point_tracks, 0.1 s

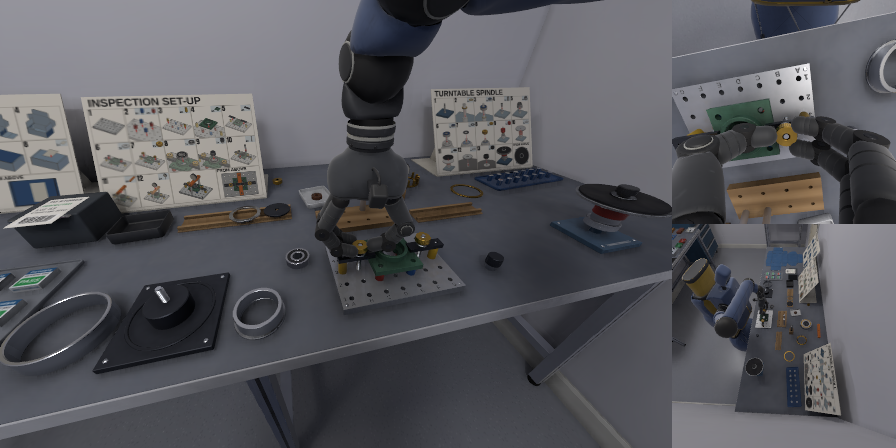R 44 44 390, 0 82 57, -100 -1 2, 14, tips 0 -19 158, 15 17 160, -15 17 160. Base. Head -3 34. Camera 317, 0 -83 -56
0: (365.3, 184.9, 0.322)
1: (370.3, 248.4, 0.390)
2: (350.5, 248.3, 0.390)
3: (0.000, -0.019, 0.158)
4: (0.015, 0.017, 0.160)
5: (-0.015, 0.017, 0.160)
base: (0.000, 0.000, 0.000)
head: (-0.053, 0.594)

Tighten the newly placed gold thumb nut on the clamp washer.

0: (365.2, 184.8, 0.322)
1: (366.0, 250.0, 0.386)
2: (354.8, 246.8, 0.393)
3: (0.000, -0.013, 0.155)
4: (0.015, 0.012, 0.157)
5: (-0.015, 0.013, 0.158)
